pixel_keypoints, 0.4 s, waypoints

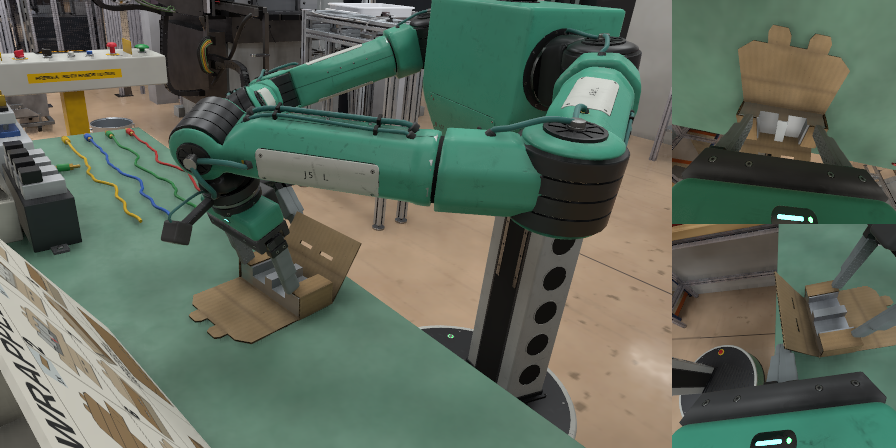R -57 1 832, 47 86 -17, -72 27 -64, 0. L -94 60 719, 22 74 63, -69 -34 64, 89. Camera 416, 5 -90 -43

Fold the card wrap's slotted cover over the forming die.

R403398464447488451436494450 L402467503407545502456594503
